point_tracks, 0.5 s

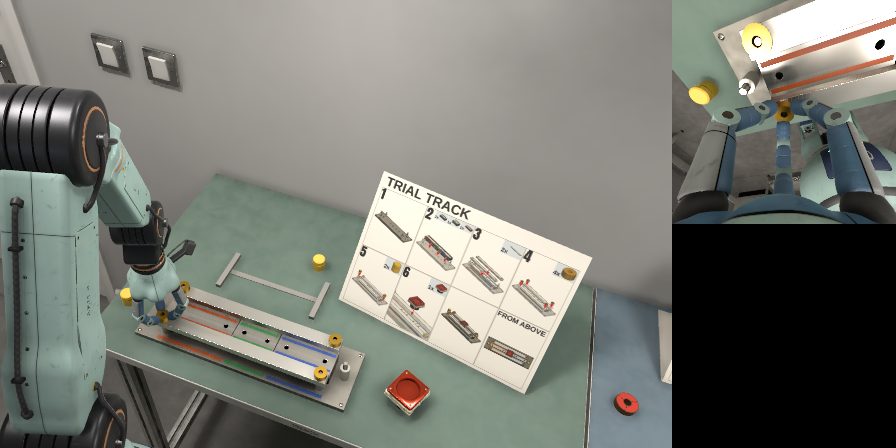R -338 172 1114, -6 70 72, 39 68 -63, 18, tips 0 -17 146, 15 8 147, -15 8 147. Base. Camera 1011, 6 -70 -71
0: (150.5, 272.4, 1.028)
1: (159.4, 303.9, 1.126)
2: (163.3, 319.2, 1.102)
3: (0.000, -0.017, 0.146)
4: (0.015, 0.008, 0.147)
5: (-0.015, 0.008, 0.147)
base: (0.000, 0.000, 0.000)

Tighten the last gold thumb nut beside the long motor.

0: (150.4, 272.0, 1.027)
1: (159.4, 301.8, 1.128)
2: (163.0, 320.8, 1.098)
3: (0.000, -0.022, 0.147)
4: (0.020, 0.011, 0.147)
5: (-0.020, 0.011, 0.147)
